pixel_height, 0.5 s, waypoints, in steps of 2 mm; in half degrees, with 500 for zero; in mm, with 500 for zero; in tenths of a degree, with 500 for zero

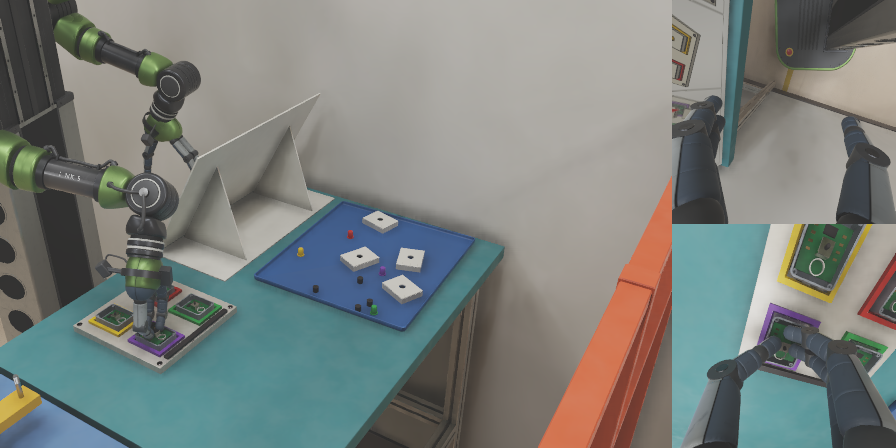R -320 793 994, -4 100 4, 11 -3 99, 5, tips 0 -11 145, 12 8 146, -12 12 146. L -378 750 1516, 12 99 -4, -93 12 35, 126, tips 0 75 145, 12 -74 147, -12 -74 147. Base. Camera 1695, 0 50 86, 100 -1 0

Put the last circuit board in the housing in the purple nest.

R150325452500501500503t500498500i500502500m500502500 L173172472500500500500 B500500500
